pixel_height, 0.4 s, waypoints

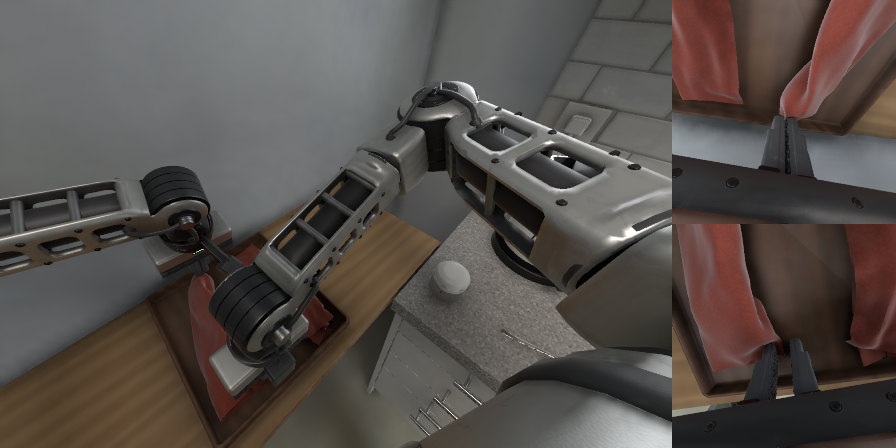R -104 427 119, -13 99 4, 70 7 71, 15. L -256 388 274, -30 94 17, -70 -9 -71, 2. Base. Head -22 45. Camera 449, 0 71 71, 100 0 0

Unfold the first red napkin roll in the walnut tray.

R268365017 L199266060501499501501 B500500500 E500500
